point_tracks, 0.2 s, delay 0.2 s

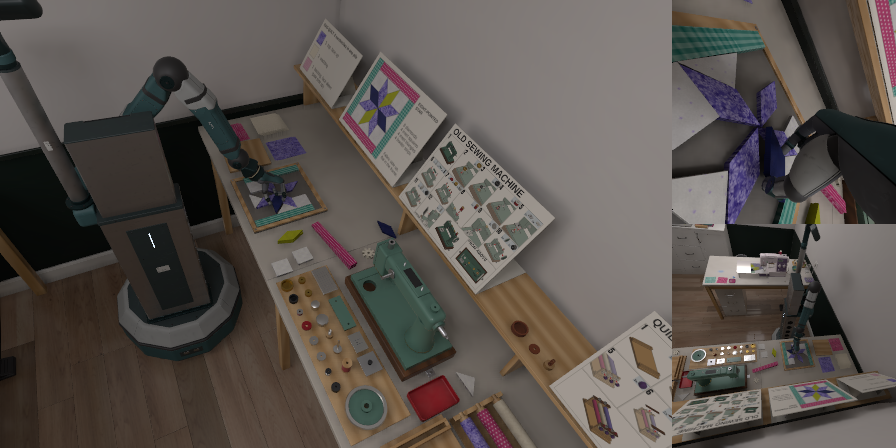R -231 -92 1673, 9 86 51, 90 -29 33, 23, tips 16 21 124, 15 74 125, 6 44 68. Base. Camera 1247, 7 -66 -75
0: (270.5, 170.9, 1.613)
1: (270.5, 200.8, 1.666)
2: (280.8, 197.8, 1.680)
3: (0.016, 0.021, 0.124)
4: (0.015, 0.074, 0.125)
5: (0.006, 0.044, 0.068)
base: (0.000, 0.000, 0.000)

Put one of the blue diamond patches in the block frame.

0: (271.0, 171.0, 1.611)
1: (272.7, 200.3, 1.668)
2: (279.4, 198.4, 1.677)
3: (0.016, 0.025, 0.124)
4: (0.016, 0.069, 0.125)
